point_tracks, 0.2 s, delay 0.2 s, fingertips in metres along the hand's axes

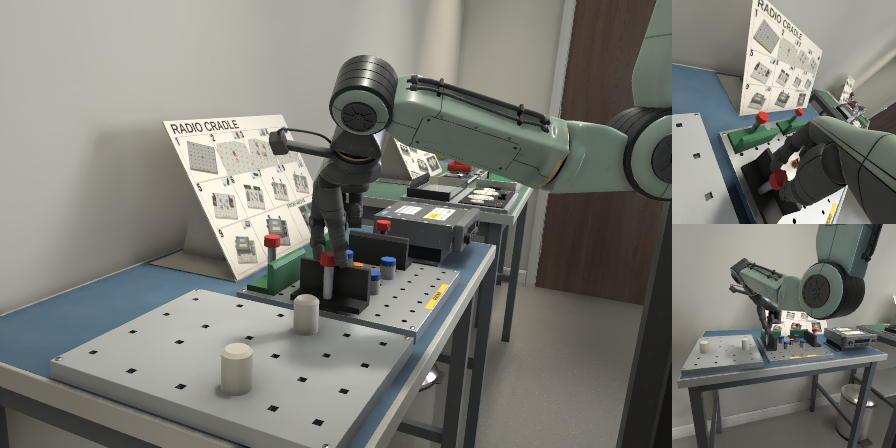R -8 41 798, -3 96 28, -10 -28 95, 0, tips 5 43 149, 35 68 150, 8 54 84, -13 50 75. Base. Camera 1157, 5 -97 -24
0: (332.2, 169.7, 0.765)
1: (330.1, 253.0, 0.788)
2: (328.8, 248.5, 0.807)
3 thumb: (0.005, 0.043, 0.149)
4 index: (0.035, 0.068, 0.150)
5 middle: (0.008, 0.054, 0.084)
6 ring: (-0.013, 0.050, 0.075)
base: (0.000, 0.000, 0.000)

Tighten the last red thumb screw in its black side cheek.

0: (332.4, 169.7, 0.765)
1: (330.3, 253.1, 0.788)
2: (329.0, 248.6, 0.807)
3 thumb: (0.022, 0.053, 0.145)
4 index: (0.027, 0.058, 0.144)
5 middle: (0.008, 0.054, 0.083)
